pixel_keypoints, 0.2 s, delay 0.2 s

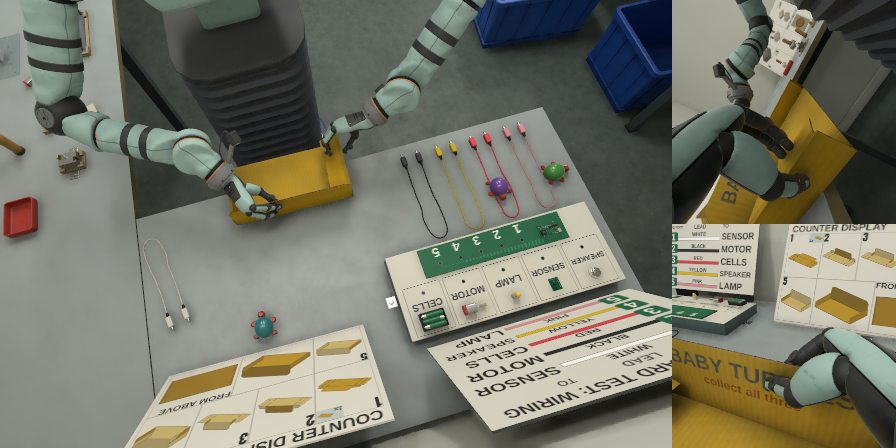R -132 -41 851, 75 14 65, 19 89 -42, 0, tips 19 36 103, 18 43 106, 4 43 105. L 2 -177 918, -25 61 75, 93 -7 36, 28, tips 13 -18 104, 17 -58 105, 4 -58 105. Base. Camera 853, -6 -33 -94

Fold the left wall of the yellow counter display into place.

R391459507440467509441482506t501535476i497471482m500485491 L505333511510392513489395520t500501501i501494501m500496500 B500500500
